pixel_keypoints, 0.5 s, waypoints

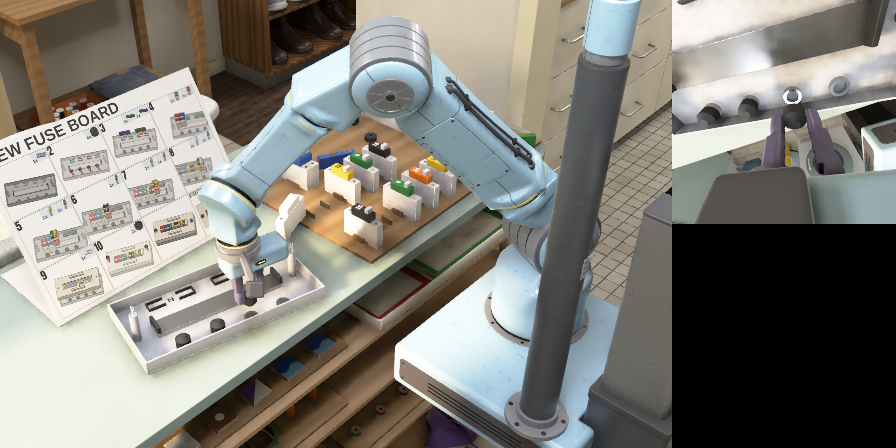R -147 112 1342, 1 81 59, 84 -33 43, 22. Base. Camera 948, -1 -81 -59

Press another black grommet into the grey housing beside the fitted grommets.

R403525508403617511413611504 B500501500
